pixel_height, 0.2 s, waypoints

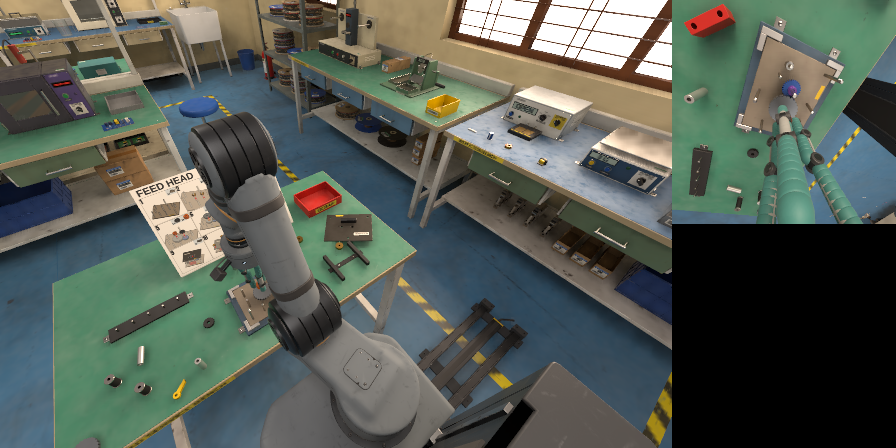R -219 679 415, 0 100 0, 98 0 19, 20. Base. Camera 762, 0 72 69, 100 0 0

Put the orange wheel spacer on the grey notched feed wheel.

R259283078500500500492 B500500500
